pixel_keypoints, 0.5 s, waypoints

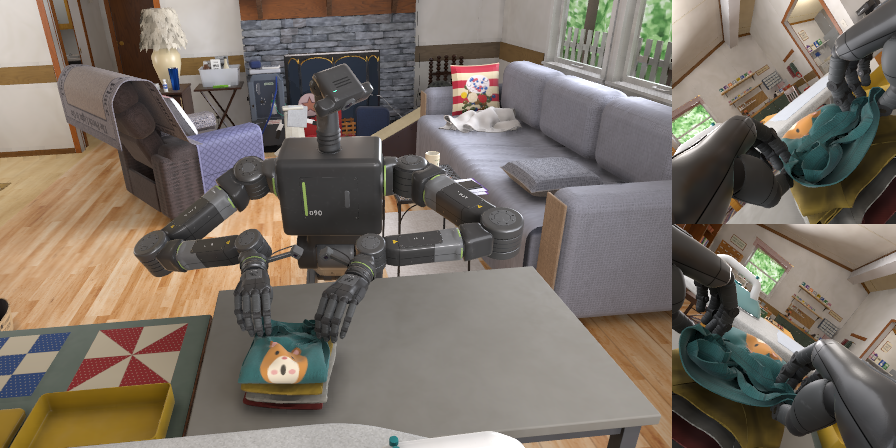R -149 223 1092, 14 97 -19, 5 -20 -98, 16, tips 16 35 123, 21 66 124, 4 66 125, -13 63 122, -28 66 109. L -21 229 1071, -26 96 -12, 36 22 91, 3, tips 17 -45 119, 21 -62 123, 4 -63 123, -12 -65 122, -28 -66 109. Base. Camera 1547, -4 -90 -42

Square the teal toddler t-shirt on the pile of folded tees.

R423569495431651501430652506t500501500i500499500m500499500r500498500l500498500 L503575495491658508486659500t498509504i500497502m500500501r500503500l500504500 B500500500
